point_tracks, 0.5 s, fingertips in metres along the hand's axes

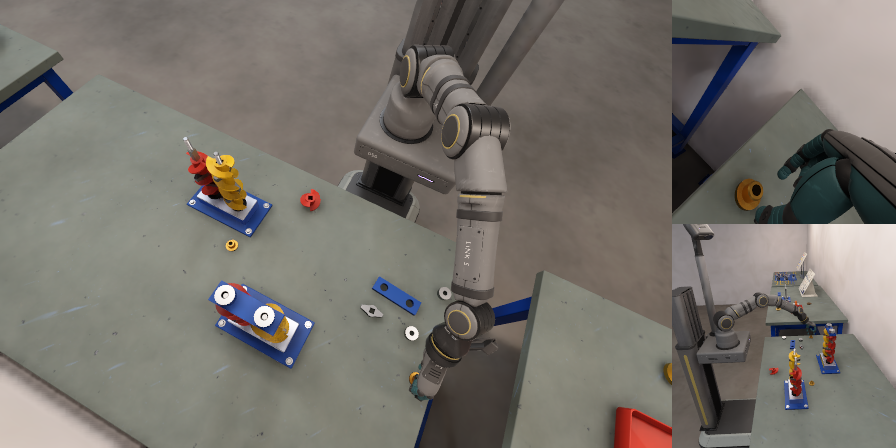R 175 327 635, -8 41 91, -44 80 -41, 20, tips 13 17 105, 13 62 105, 5 37 62. Base. Camera 1502, 8 -42 -90
0: (440.4, 380.8, 0.526)
1: (420.8, 367.9, 0.643)
2: (414.5, 386.9, 0.627)
3 thumb: (0.013, 0.017, 0.105)
4 index: (0.013, 0.062, 0.105)
5 middle: (0.005, 0.037, 0.062)
base: (0.000, 0.000, 0.000)

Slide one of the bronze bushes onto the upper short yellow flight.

0: (438.6, 382.0, 0.548)
1: (419.9, 369.4, 0.665)
2: (413.9, 387.7, 0.649)
5 middle: (0.005, 0.037, 0.063)
